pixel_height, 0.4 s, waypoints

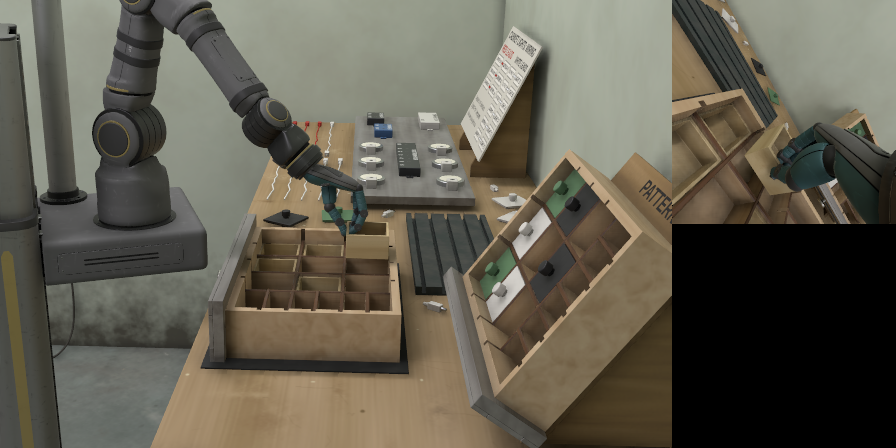R 24 476 1381, 14 96 -23, 99 -14 2, 0, tips 13 35 104, 18 45 105, 4 45 105. Base. Camera 593, 0 32 95, 100 -1 0

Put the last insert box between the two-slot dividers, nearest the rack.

R346231113500500500501t506536475i498474483m501485492
